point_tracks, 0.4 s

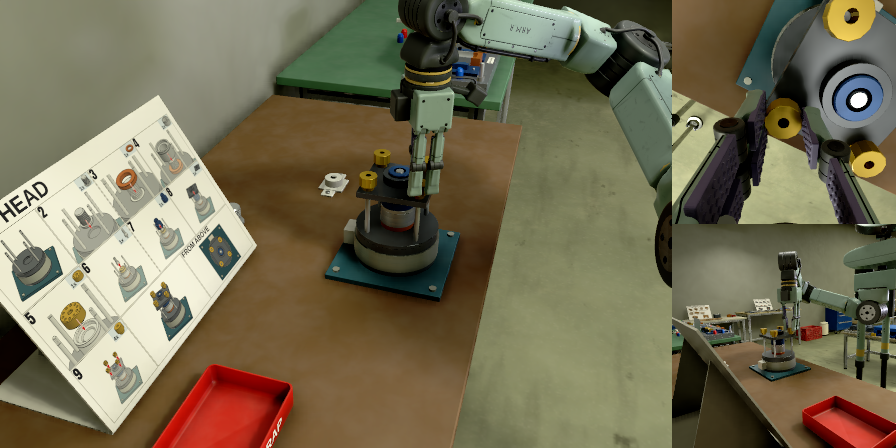R 125 -69 942, 1 84 55, -18 -54 82, 26. Base. Camera 643, -1 -84 -55
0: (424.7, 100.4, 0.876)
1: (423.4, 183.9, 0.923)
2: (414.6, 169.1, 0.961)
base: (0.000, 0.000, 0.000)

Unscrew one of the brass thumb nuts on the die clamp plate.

0: (424.9, 100.7, 0.875)
1: (425.2, 186.7, 0.916)
2: (413.3, 167.1, 0.966)
